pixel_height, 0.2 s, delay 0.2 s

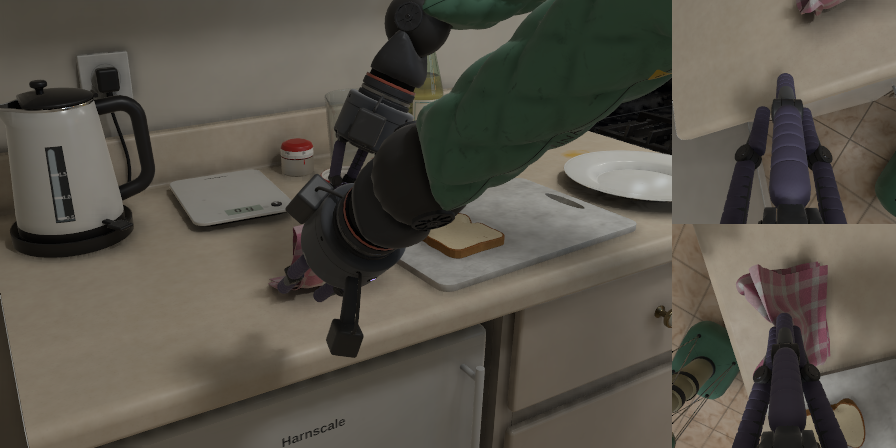R -9 328 809, -41 90 -13, -70 -22 68, 5. L -37 337 650, -40 67 62, 84 0 54, 32. Camera 443, -1 39 92, 100 2 0

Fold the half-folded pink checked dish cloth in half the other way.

R313162167499491500497 L305278105
